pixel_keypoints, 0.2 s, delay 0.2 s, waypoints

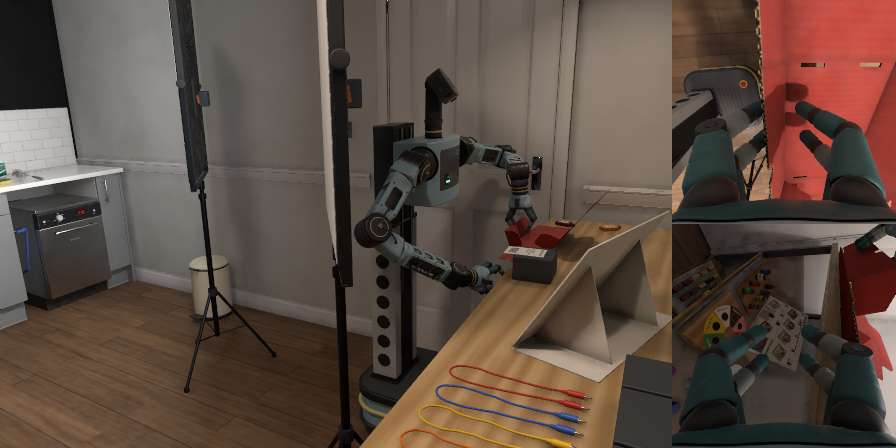R 547 192 1739, 80 13 59, 21 -97 -7, 35, tips 19 -26 131, 19 26 131, -19 25 131, -19 -26 131. L 713 17 1961, 12 97 19, 80 2 -60, 28, tips 18 19 131, 19 -25 131, -19 -22 131, -19 26 131. Base. Camera 1392, -4 -97 -25

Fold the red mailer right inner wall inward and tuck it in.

R636579500656592499660573500i500500500m500500500r500500500 L682459500688505502679505498t500492500i500508500m500508500r500492500 B500501500
